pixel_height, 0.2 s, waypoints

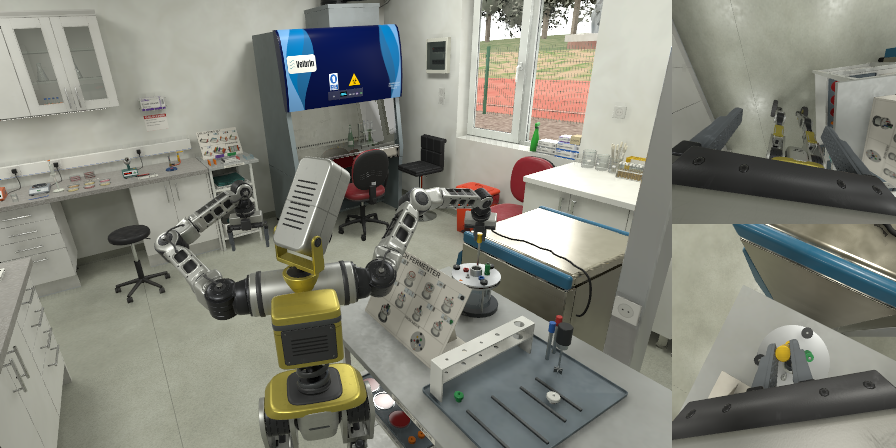R 513 716 1475, 15 91 38, 93 0 -37, 17. L -351 631 1351, 0 100 0, 99 0 14, 110. Base. Camera 1004, -3 39 92, 100 7 0

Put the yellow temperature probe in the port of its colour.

R478249233500500500483 L250244373 B500500500
